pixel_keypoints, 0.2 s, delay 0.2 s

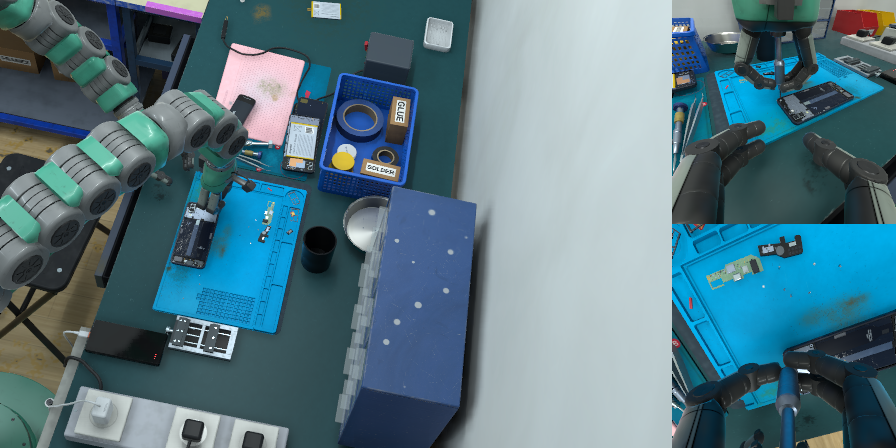R -251 -49 1767, -13 52 84, -45 73 -52, 2, tips 0 -10 130, 12 8 131, -12 10 131. L -344 -114 1779, 59 78 21, -64 61 -47, 40, tips 0 29 145, 12 -28 146, -12 -28 147. Camera 1531, 13 -53 -84

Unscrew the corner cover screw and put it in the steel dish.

R383414498385459497380467499t500503499i500498499m500496498 L306353500330433499352407501t500500500i500500500m500500500
